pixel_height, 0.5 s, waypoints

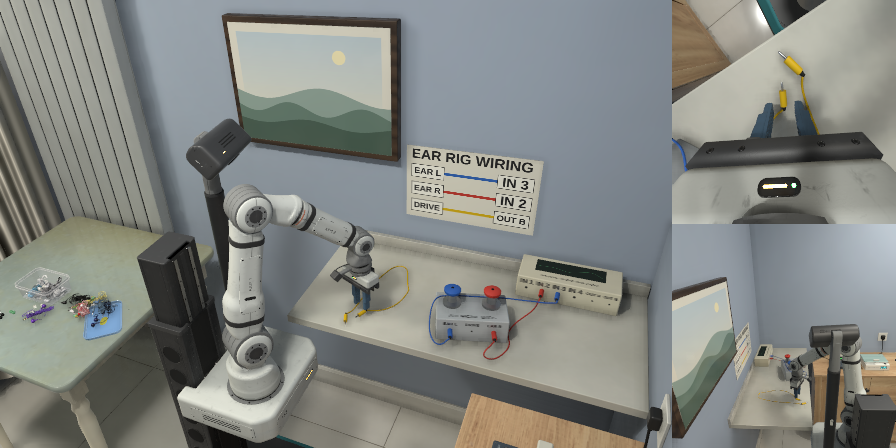R 9 1097 1307, 0 100 0, -67 0 74, 30. Base. Camera 1144, -3 53 85, 100 6 0

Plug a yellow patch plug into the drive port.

R361310012500501499500 B500500500
